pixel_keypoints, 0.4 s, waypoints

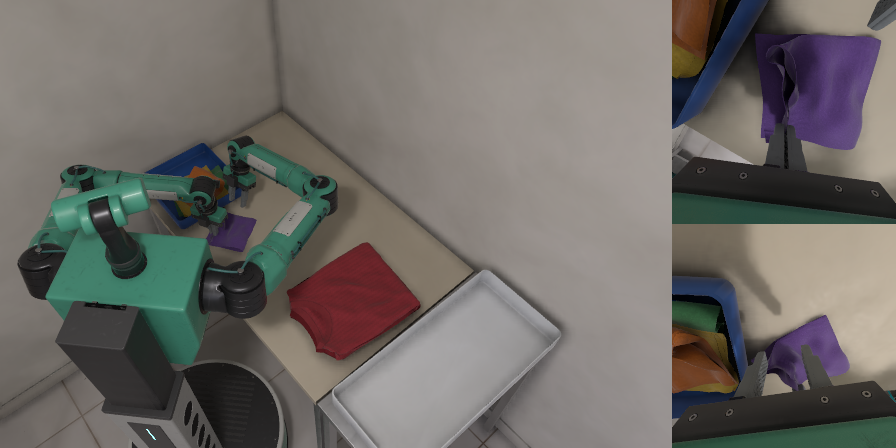R -343 -83 1934, -17 80 58, 81 45 -38, 44. L -415 24 1883, -1 61 79, 93 30 -22, 2. Base. Camera 1543, 0 -61 -79

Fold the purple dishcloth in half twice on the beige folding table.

R394417503386456501402464506 L372476500382511499374507501 B500500500
